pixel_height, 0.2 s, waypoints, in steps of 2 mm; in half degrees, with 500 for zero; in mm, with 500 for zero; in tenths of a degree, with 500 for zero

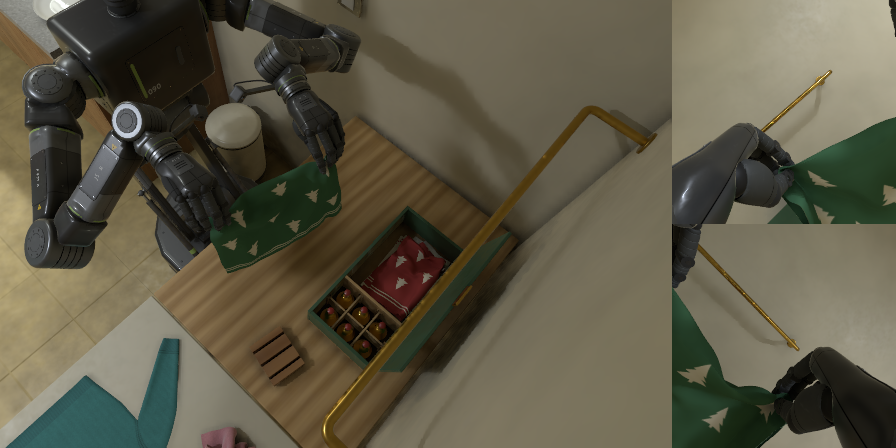R -161 757 347, 36 76 -54, 59 -64 -50, 0, tips 14 43 122, 23 53 126, 4 51 125, -12 43 119, -27 49 109. L 25 756 475, 36 76 -54, -35 65 68, 0, tips 17 -47 121, 23 -58 127, 3 -50 124, -12 -48 119, -27 -49 110. Base. Camera 2052, 6 91 41, 100 -7 0

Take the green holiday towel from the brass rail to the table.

R222232617500504501500t505527485i497481491m501489494r500500500l499501500 L324187618500501500500t502478487i497523490m501506496r500500500l500500500 B500500500
